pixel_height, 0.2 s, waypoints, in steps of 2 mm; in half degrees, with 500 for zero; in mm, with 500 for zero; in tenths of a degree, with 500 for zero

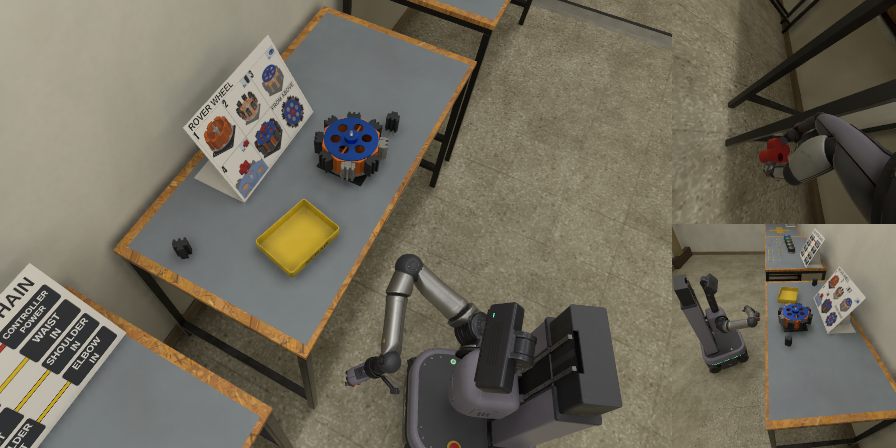R 75 1682 371, -3 99 12, -96 0 -28, 16, tips 12 20 105, 13 60 105, 6 38 53, -9 36 47. Base. Camera 2104, 1 87 50, 100 -1 0

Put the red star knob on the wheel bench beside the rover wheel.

R355378225500500500485t501508499i501492499m500500500r500499500 B500500500
